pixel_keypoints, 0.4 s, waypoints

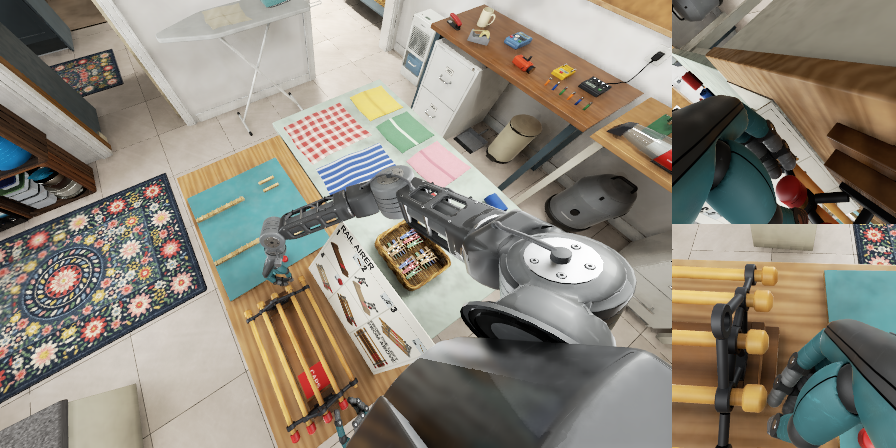R -169 196 783, 51 60 62, -86 41 31, 5, tips 15 37 124, 24 57 125, 6 57 125, -10 40 66. L 26 524 636, -50 -76 42, -80 21 -56, 35, tips 15 -22 124, 24 -72 126, 7 -72 125, -10 -40 65. Base. Camera 1733, 0 -42 -91

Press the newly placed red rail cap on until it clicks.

R427557500t500500500i501499500m500500499r500500500 L536857488506792493517776486t500500500i500500500m500500500r500500500 B500500500
